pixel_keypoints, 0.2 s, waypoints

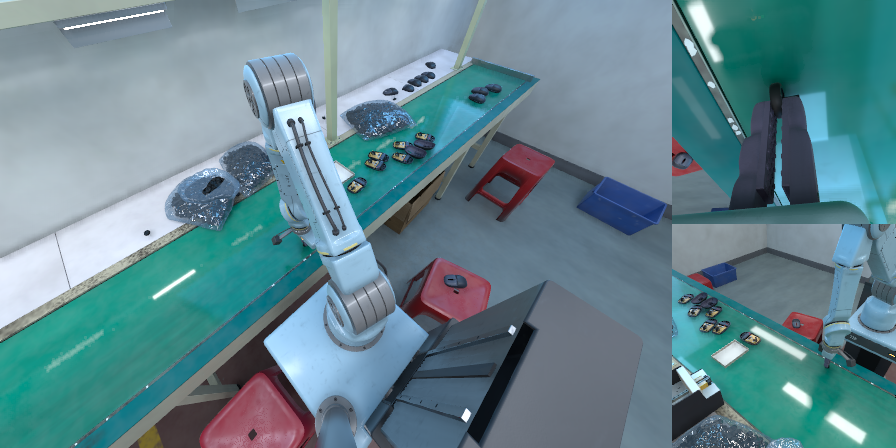R -114 61 815, 1 57 82, -71 -58 41, 5. Base. Head -44 55. Camera 732, 0 -57 -82

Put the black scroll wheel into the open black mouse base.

R463491483469521487466518482 B499500500 E500499
